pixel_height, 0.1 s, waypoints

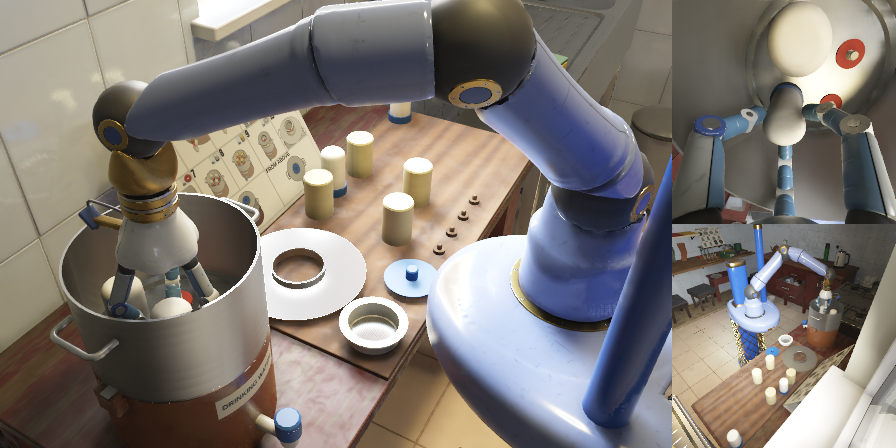R -201 557 537, -1 100 -7, 80 5 60, 47, tips 0 -32 147, 29 15 147, -26 17 146. Base. Camera 805, -1 62 79, 100 1 0

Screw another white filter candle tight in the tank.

R170309254500496500501t500500500i500500500m501500499 B500500500
